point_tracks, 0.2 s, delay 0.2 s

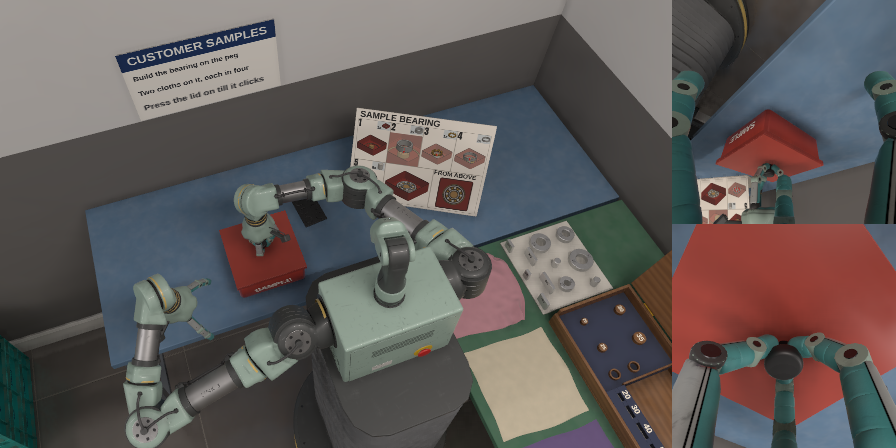R -216 64 1696, -1 53 85, -85 44 -28, 10, tips 0 -14 144, 10 7 143, -11 7 144. L -370 225 1508, 14 29 95, -98 15 10, 142, tips 0 82 147, 71 -41 147, -71 -41 147. Base. Camera 1560, 1 -54 -84
0: (256.6, 223.1, 1.594)
1: (265.7, 242.5, 1.701)
2: (256.4, 247.2, 1.692)
3: (0.000, -0.014, 0.144)
4: (0.010, 0.007, 0.143)
5: (-0.011, 0.007, 0.144)
10: (173.8, 302.4, 1.395)
11: (162.4, 313.9, 1.516)
12: (222.4, 305.5, 1.501)
13: (0.000, 0.082, 0.147)
14: (0.071, -0.041, 0.147)
15: (-0.071, -0.041, 0.147)
base: (0.000, 0.000, 0.000)

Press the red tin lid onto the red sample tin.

0: (257.0, 223.2, 1.596)
1: (264.1, 243.5, 1.701)
2: (258.1, 246.6, 1.695)
3: (-0.001, -0.003, 0.139)
4: (-0.011, -0.003, 0.128)
5: (0.009, -0.007, 0.129)
10: (173.8, 302.4, 1.395)
11: (162.3, 313.9, 1.516)
12: (222.4, 305.5, 1.501)
13: (0.000, 0.081, 0.147)
14: (0.070, -0.041, 0.147)
15: (-0.070, -0.041, 0.147)
